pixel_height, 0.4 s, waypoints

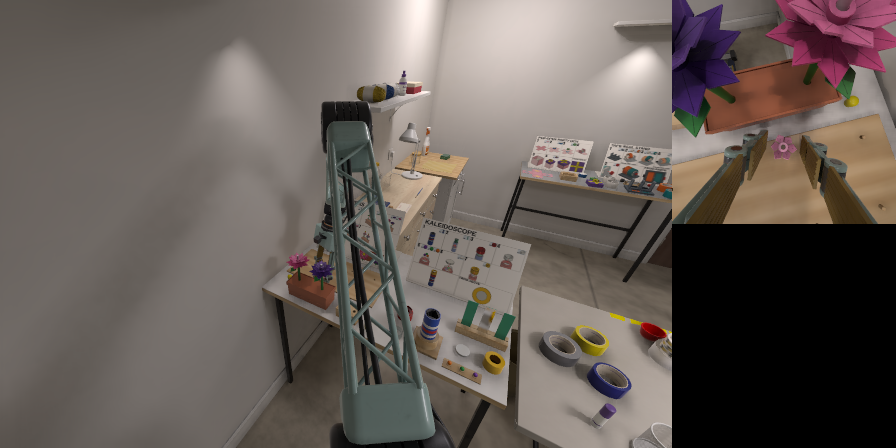R -64 835 951, -19 97 -15, -61 0 79, 57. Base. Camera 884, 0 51 86, 100 0 0

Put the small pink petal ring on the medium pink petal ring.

R321276048500501500474 B499500500
